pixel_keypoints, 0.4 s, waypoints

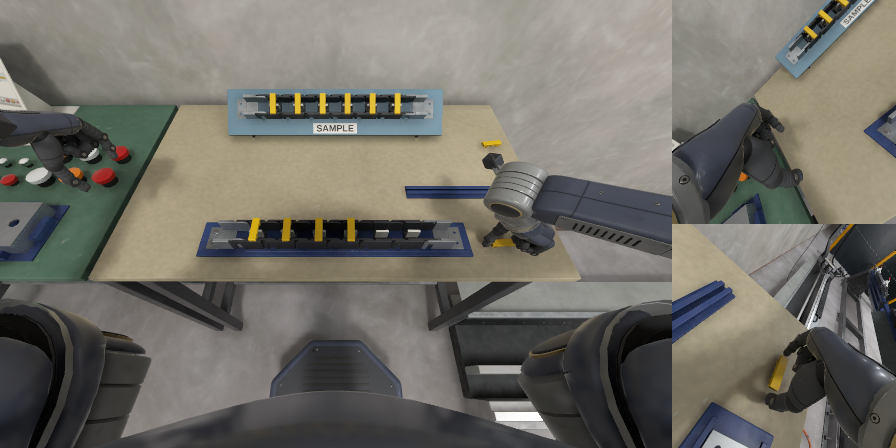R 381 40 572, -1 53 85, 100 -6 4, 43, tips 15 7 124, 15 86 125, 7 43 74, -10 40 66, -21 39 59. L -437 -102 464, 0 53 85, -17 84 -52, 43, tips 16 -7 124, 14 -87 125, 6 -44 74, -10 -40 66, -21 -39 59. Base. Head 0 58. Camera 1373, 0 -53 -85

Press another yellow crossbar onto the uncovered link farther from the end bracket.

R703480503654526503678523502t500505500i500495500m500501499r500500500l500500500 L196326503t500500500i500500500m500500500r500500499l501500499 B500500500 E499499
